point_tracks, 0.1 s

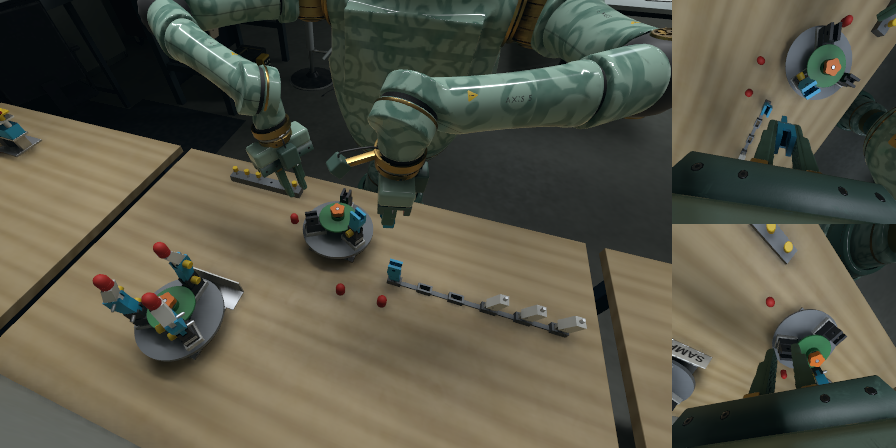R -84 -78 648, 20 65 73, 80 -54 26, 21. L 90 -21 535, 3 53 85, 9 -85 52, 20. Base. Camera 615, -2 -62 -79
0: (274.9, 136.8, 0.560)
1: (286.4, 190.9, 0.643)
2: (302.8, 180.9, 0.653)
10: (396.4, 163.1, 0.433)
11: (387.1, 201.8, 0.545)
12: (386.9, 220.8, 0.525)
base: (0.000, 0.000, 0.000)

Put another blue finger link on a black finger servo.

0: (262.9, 132.8, 0.606)
1: (287.1, 185.9, 0.671)
2: (298.2, 173.6, 0.689)
10: (367.6, 151.5, 0.436)
11: (362.2, 194.2, 0.545)
12: (362.7, 203.8, 0.535)
